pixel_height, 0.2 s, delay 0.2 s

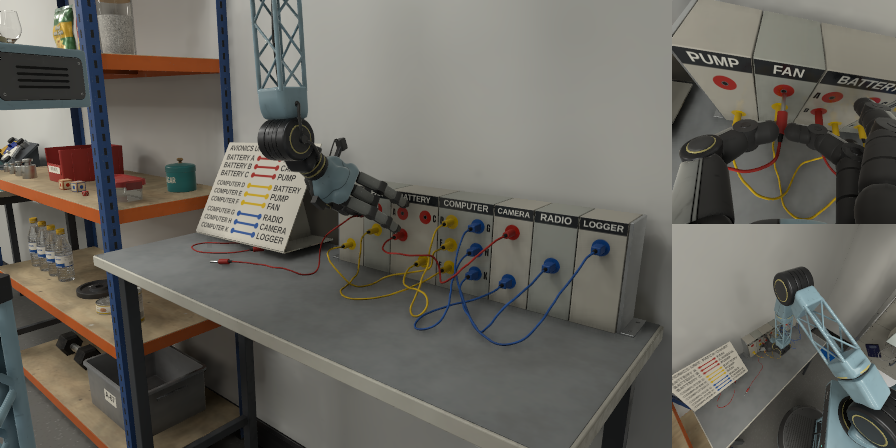R 59 260 1166, 56 64 53, 75 -11 -65, 5, tips 0 -18 160, 30 93 177, 0 11 161, -30 93 177. Base. Camera 412, 0 24 97, 100 1 0

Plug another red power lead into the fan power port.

R364210153500500500495t500511493i500500500m500484490r500500500 B500500500
